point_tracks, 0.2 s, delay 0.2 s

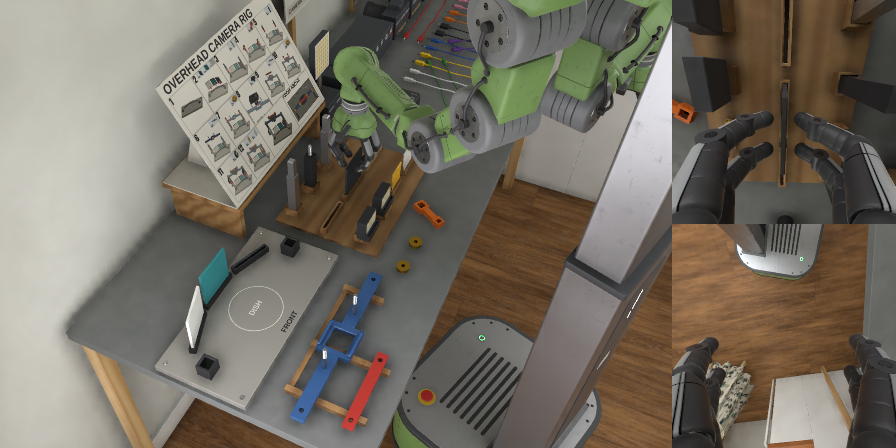R 628 -240 1507, 0 68 73, -84 -40 37, 126, tips 18 -74 147, 18 74 147, -18 74 147, -18 -74 147. L 41 -149 1553, 0 68 73, -90 -31 29, 20, tips 18 18 147, 18 -19 147, -18 -19 146, -18 20 146. Base. Camera 1133, 0 -68 -73
0: (632.7, 70.6, 1.419)
1: (648.2, 127.4, 1.479)
2: (583.5, 105.0, 1.534)
3: (0.018, -0.074, 0.147)
4: (0.018, 0.074, 0.147)
5: (-0.018, 0.074, 0.147)
6: (-0.018, -0.074, 0.147)
10: (354.0, 117.2, 1.466)
11: (345.0, 156.2, 1.559)
12: (360.9, 161.1, 1.548)
13: (0.018, 0.018, 0.147)
14: (0.018, -0.019, 0.147)
15: (-0.018, -0.019, 0.146)
16: (-0.018, 0.020, 0.146)
base: (0.000, 0.000, 0.000)

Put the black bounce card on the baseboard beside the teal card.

0: (632.7, 70.6, 1.419)
1: (648.2, 127.4, 1.480)
2: (583.5, 105.0, 1.534)
10: (354.3, 119.2, 1.469)
11: (348.2, 158.8, 1.560)
12: (357.9, 161.9, 1.553)
13: (0.018, 0.008, 0.147)
14: (0.018, -0.011, 0.147)
15: (-0.018, -0.011, 0.146)
16: (-0.018, 0.014, 0.146)
